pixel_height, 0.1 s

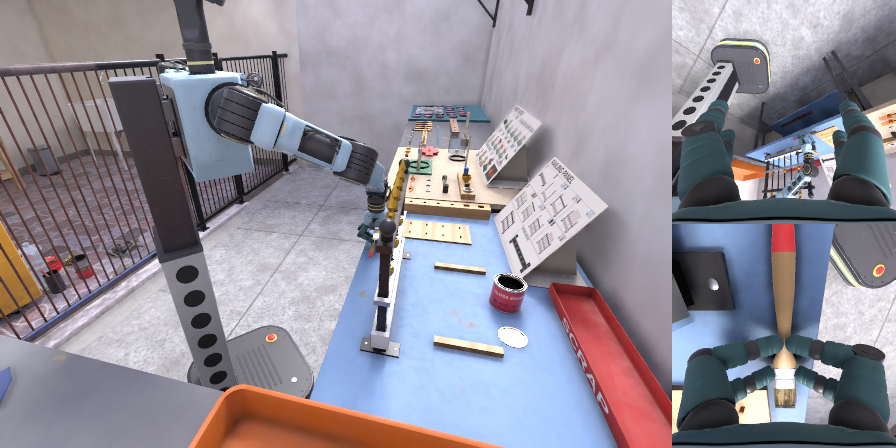R 124 621 1006, 0 100 0, -97 0 26, 1, tips 19 -8 107, 19 9 107, -19 18 108, -19 -17 108. L -305 315 1404, 20 92 -32, 84 0 54, 112, tips 18 66 131, 19 -66 131, -19 -66 131, -19 66 131. Base. Camera 618, -1 47 88, 100 3 0

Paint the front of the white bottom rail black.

R374239011500500500499t500509492i500485486m500483487r500518486 L266135303t500500500i500500500m500500500r500500500 B500500500
